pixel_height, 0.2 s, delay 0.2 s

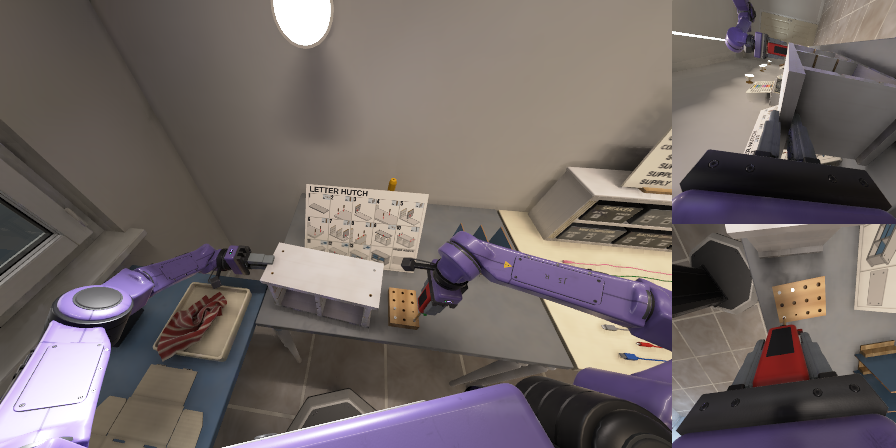R 243 567 242, -1 100 0, 14 0 99, 46. L -201 592 375, 100 0 -6, 0 100 0, 16. Base. Head -10 48. Camera 756, 0 74 67, 100 0 0

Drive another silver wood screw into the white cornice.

R428299188500500500490 L270262162500500500484 B500500500
